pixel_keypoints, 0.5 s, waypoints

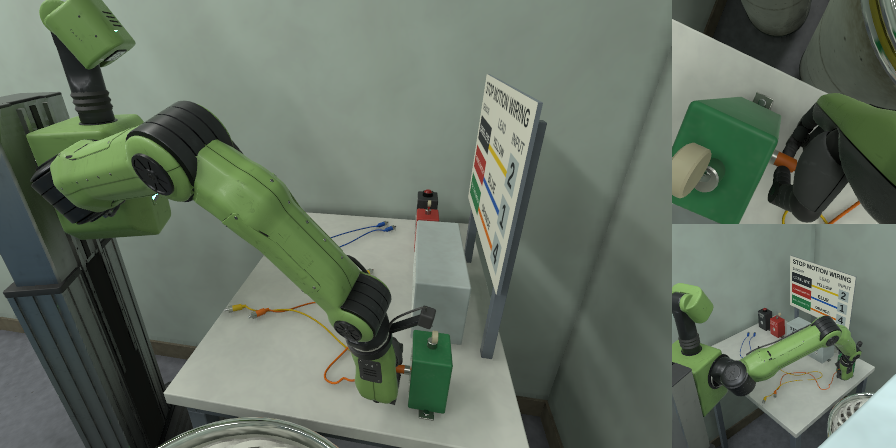R 104 246 630, 37 19 91, -13 98 -15, 3, tips 19 33 107, 19 57 108, 6 45 63, -10 43 55. Base. Camera 1406, -2 -89 -45

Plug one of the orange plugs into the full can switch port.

R540733500560696502558728499t499491500i499511500m500499505r500499505 B500500500
